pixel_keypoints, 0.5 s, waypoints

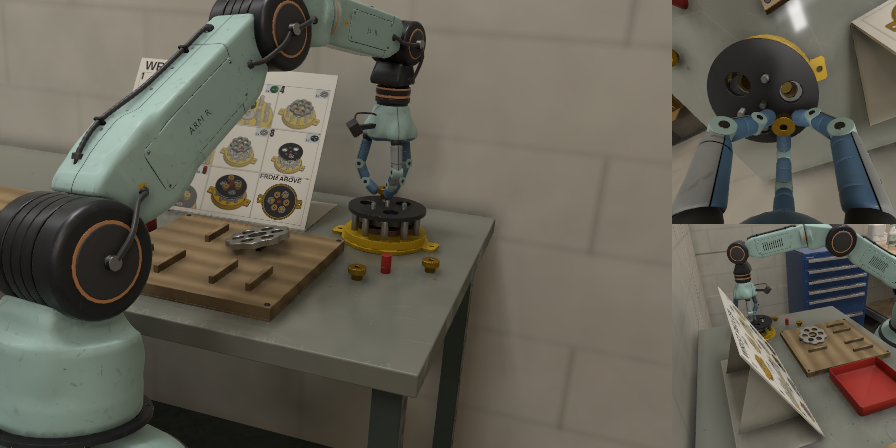R 87 -64 1259, -6 95 31, -24 -31 92, 22, tips 0 -20 146, 16 10 146, -17 9 146. Base. Camera 409, 6 -95 -31

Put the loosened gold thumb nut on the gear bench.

R553343499556444513540441485t500512495i485492492m516490492 B499500500
